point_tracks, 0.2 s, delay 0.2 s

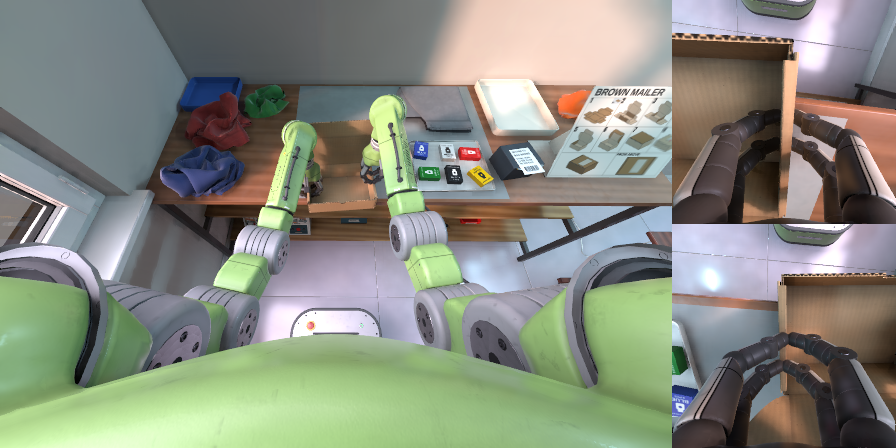R 127 -161 791, 0 43 90, -100 9 -4, 0, tips 19 -1 145, 18 11 145, -18 3 146, -18 -7 146. L -95 -119 834, 0 43 90, -100 9 -4, 5, tips 18 12 144, 18 -9 144, -18 -10 144, -18 11 144. Base. Head 0 64. Camera 725, 0 -44 -90
0: (378.1, 150.8, 0.683)
1: (375.0, 175.7, 0.792)
2: (369.2, 176.1, 0.791)
3: (0.019, -0.001, 0.145)
4: (0.018, 0.011, 0.145)
5: (-0.018, 0.003, 0.146)
6: (-0.018, -0.007, 0.146)
10: (304.5, 168.5, 0.726)
11: (305.1, 190.3, 0.834)
12: (312.0, 189.7, 0.835)
13: (0.018, 0.012, 0.144)
14: (0.018, -0.009, 0.144)
15: (-0.018, -0.010, 0.144)
16: (-0.018, 0.011, 0.144)
base: (0.000, 0.000, 0.000)
head: (0.001, 1.116)

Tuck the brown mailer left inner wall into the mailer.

0: (377.9, 151.8, 0.689)
1: (374.8, 176.6, 0.797)
2: (369.1, 177.0, 0.796)
3: (0.019, 0.009, 0.140)
4: (0.018, -0.006, 0.138)
5: (-0.018, -0.019, 0.135)
6: (-0.018, 0.015, 0.135)
10: (304.4, 170.3, 0.733)
11: (305.7, 191.7, 0.841)
12: (311.2, 191.3, 0.841)
13: (0.018, 0.007, 0.142)
14: (0.018, -0.002, 0.141)
15: (-0.018, -0.003, 0.141)
16: (-0.018, 0.005, 0.141)
